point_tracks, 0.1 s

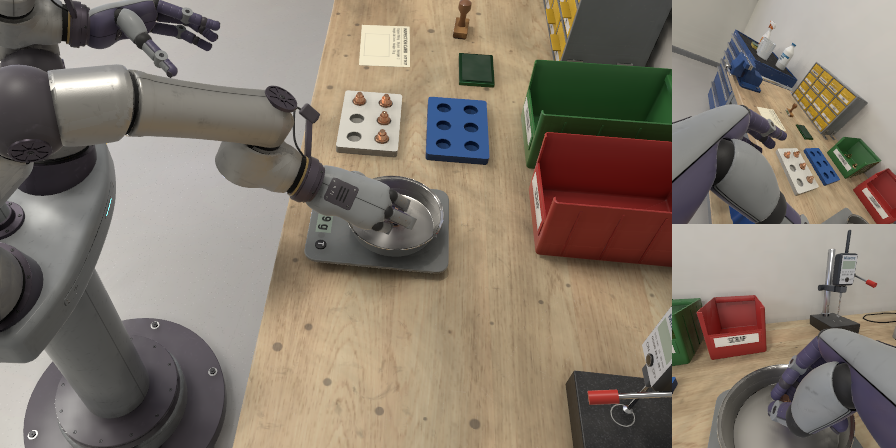R 91 -23 949, 52 20 83, 75 36 -55, 4, tips 18 41 136, 23 58 137, 6 65 138, -11 28 71. L -223 -269 954, 86 51 7, -34 66 -67, 106, tips 17 12 136, 28 -115 137, 6 -116 138, -18 -116 134. Camera 1674, 0 -64 -77
0: (356.3, 188.6, 0.850)
1: (388.5, 205.2, 0.956)
2: (401.3, 210.7, 0.943)
3: (0.018, 0.041, 0.136)
4: (0.023, 0.058, 0.137)
5: (0.006, 0.065, 0.138)
6: (-0.011, 0.028, 0.071)
10: (120.4, 5.7, 0.946)
11: (168.2, 67.6, 0.912)
12: (208.9, 28.6, 0.996)
13: (0.017, 0.012, 0.136)
14: (0.028, -0.115, 0.137)
15: (0.006, -0.116, 0.138)
16: (-0.018, -0.116, 0.134)

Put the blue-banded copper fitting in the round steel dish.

0: (356.7, 189.6, 0.850)
1: (388.0, 206.1, 0.958)
2: (401.6, 212.0, 0.944)
3: (0.018, 0.040, 0.136)
4: (0.023, 0.059, 0.137)
5: (0.005, 0.067, 0.138)
10: (120.4, 5.8, 0.946)
11: (168.2, 67.6, 0.912)
12: (209.0, 28.6, 0.996)
